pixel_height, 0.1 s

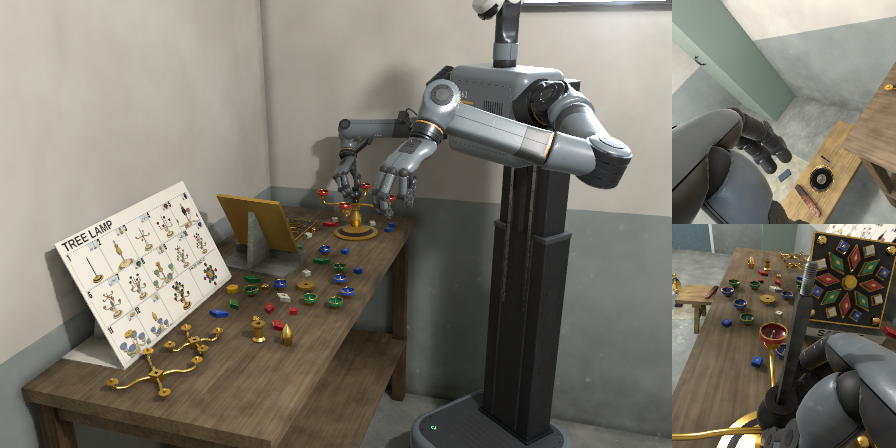R 54 654 2156, 37 89 -28, -66 4 -75, 29, tips 17 24 123, 26 70 124, 6 69 124, -14 43 56. L 112 385 1178, -3 100 0, 69 2 73, 58, tips 17 -10 123, 27 -84 124, 6 -84 124, -13 -40 66. Base. Camera 810, -1 34 94, 100 2 0

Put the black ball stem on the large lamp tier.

R354192155500500500502t500499500i500501500m500502500r500500500 L396204426500500500501t500500500i500500500m500499500r500500500 B500500500
